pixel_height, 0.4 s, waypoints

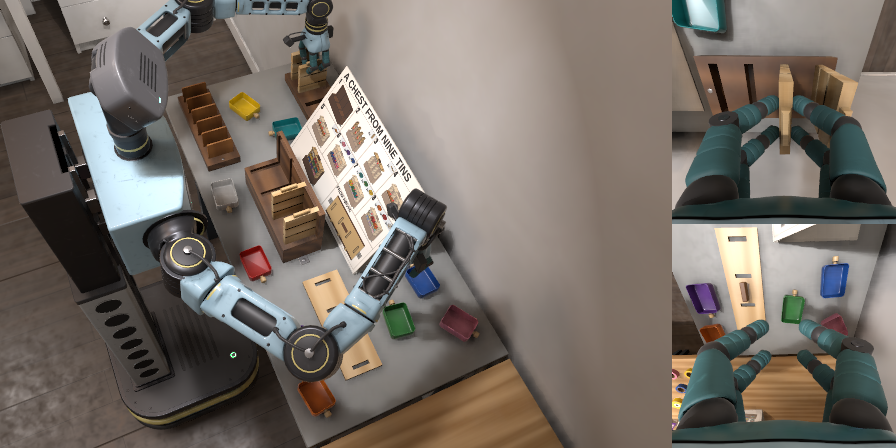R 223 1105 551, 0 100 0, 92 0 40, 29, tips 19 -22 131, 19 22 131, -19 22 131, -19 -22 131. L 38 1236 1242, 0 100 0, -42 0 91, 10, tips 19 14 131, 19 -12 132, -19 -12 132, -19 14 131. Base. Camera 1352, 7 86 51, 100 -8 0

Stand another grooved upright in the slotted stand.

R399268247501500499501t500500500i500500500m500500500r500500500 L313062125500501500490t500477487i500535476m500536476r500465477 B500500500
